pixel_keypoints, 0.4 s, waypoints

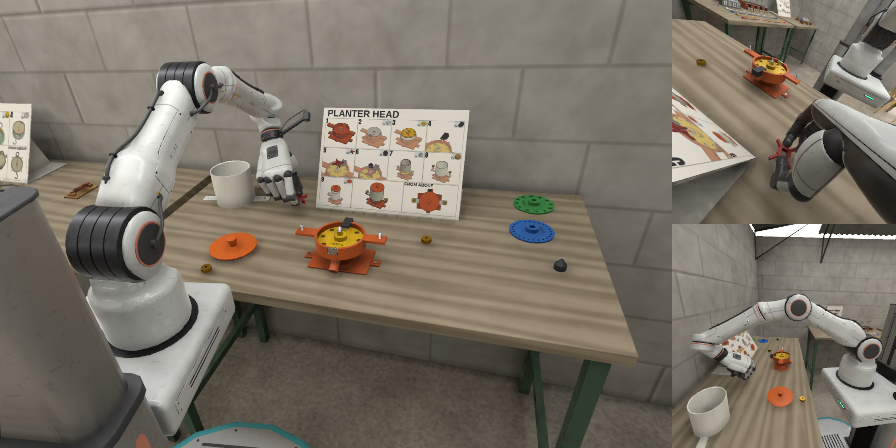R -110 -67 1271, 33 81 48, -5 53 -85, 8, tips 25 44 154, 25 86 156, 9 61 97, -14 57 87, -30 57 78. Base. Camera 627, -7 -85 -52

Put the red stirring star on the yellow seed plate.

R458414424474468423473473428t501514495i502487494m500501494r499501495l500502495 B500500500
